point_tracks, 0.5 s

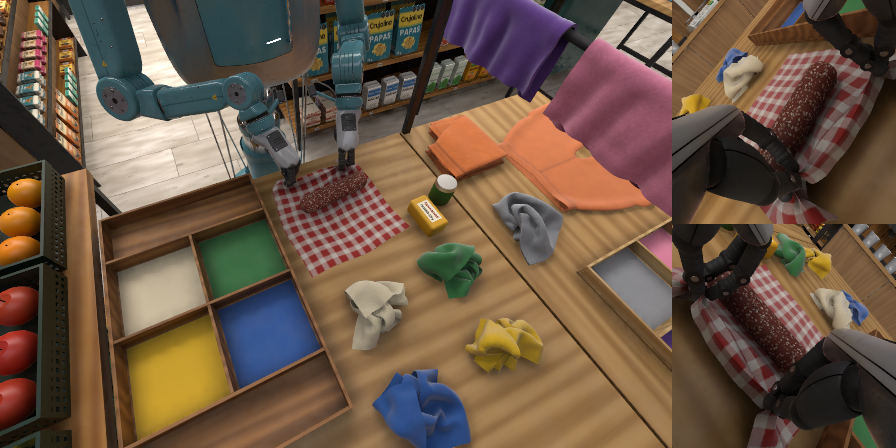R -119 -115 761, -4 53 85, 67 64 -37, 0, tips 13 48 122, 22 46 124, 4 50 126. L 18 -161 796, -4 53 85, -14 -84 52, 0, tips 17 -46 123, 22 -60 124, 4 -41 122. Base. Camera 1379, 4 -53 -85
0: (282.9, 141.2, 0.660)
1: (285.5, 175.1, 0.765)
2: (290.3, 179.8, 0.758)
3: (0.013, 0.048, 0.122)
4: (0.022, 0.046, 0.124)
5: (0.004, 0.050, 0.126)
10: (345.0, 125.4, 0.695)
11: (341.4, 159.2, 0.801)
12: (342.5, 164.8, 0.791)
13: (0.017, -0.046, 0.123)
14: (0.022, -0.060, 0.124)
15: (0.004, -0.041, 0.122)
base: (0.000, 0.000, 0.000)

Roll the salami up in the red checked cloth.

0: (285.5, 141.0, 0.640)
1: (287.1, 174.6, 0.747)
2: (292.2, 179.6, 0.740)
3: (0.018, 0.069, 0.112)
4: (0.019, 0.033, 0.117)
5: (0.005, 0.040, 0.121)
10: (348.5, 125.6, 0.678)
11: (343.6, 159.1, 0.786)
12: (344.8, 164.9, 0.776)
13: (0.017, -0.063, 0.115)
14: (0.021, -0.048, 0.120)
15: (0.005, -0.039, 0.121)
